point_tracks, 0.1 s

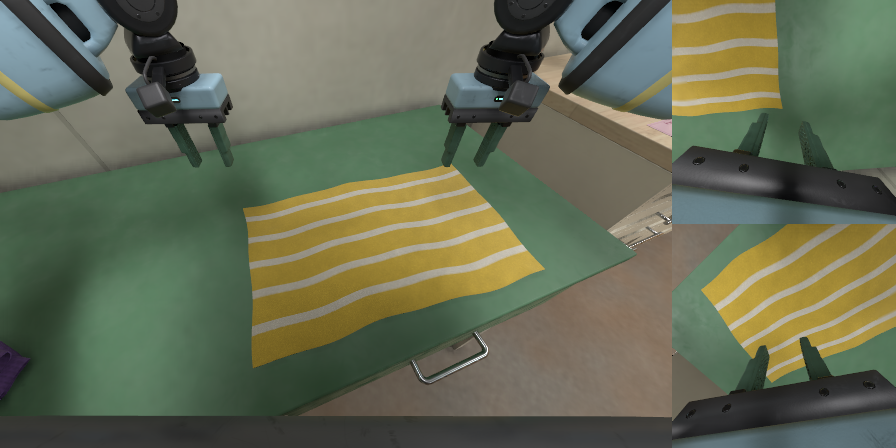R 212 -110 419, 1 64 77, -100 1 1, 44. L -208 -110 422, 1 63 77, -100 2 0, 44. Base. Head 0 51. Camera 1245, 0 -63 -78
0: (498.2, 78.5, 0.327)
1: (482.6, 156.4, 0.419)
2: (443.8, 156.8, 0.420)
10: (173.7, 79.9, 0.329)
11: (191.1, 157.3, 0.422)
12: (229.3, 156.6, 0.422)
base: (0.000, 0.000, 0.000)
head: (0.001, 0.889)

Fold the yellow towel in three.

0: (484.6, 89.0, 0.322)
1: (471.7, 165.2, 0.414)
2: (432.7, 166.2, 0.414)
10: (177.2, 84.7, 0.335)
11: (193.5, 160.3, 0.427)
12: (231.4, 159.1, 0.428)
